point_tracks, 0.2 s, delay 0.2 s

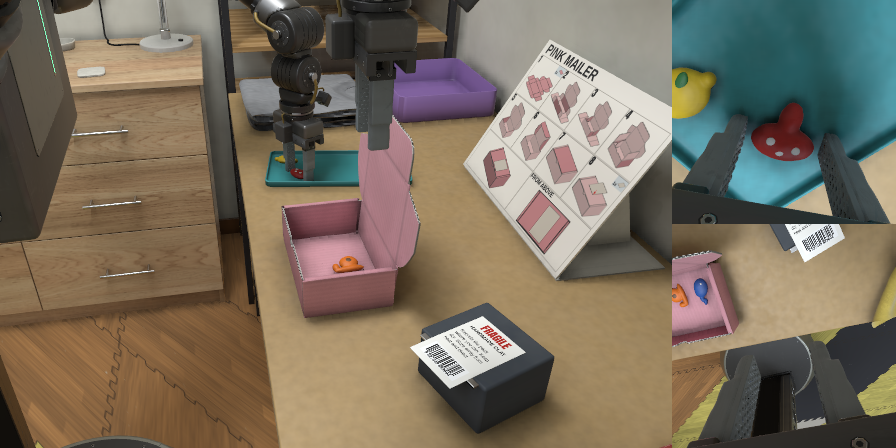R 37 -98 628, 0 85 52, 22 51 -83, 38. L -76 -111 1273, 0 85 52, 63 41 -66, 54. Base. Camera 585, 0 -85 -52
0: (375.0, 6.0, 0.566)
1: (363.9, 117.1, 0.653)
2: (378.9, 138.6, 0.604)
10: (296.5, 114.9, 1.210)
11: (308.9, 175.8, 1.248)
12: (288.0, 163.4, 1.297)
base: (0.000, 0.000, 0.000)

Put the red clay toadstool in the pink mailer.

0: (375.1, 6.0, 0.566)
1: (364.0, 117.1, 0.653)
2: (379.0, 138.5, 0.604)
10: (296.6, 115.0, 1.210)
11: (308.0, 175.4, 1.250)
12: (288.9, 164.0, 1.296)
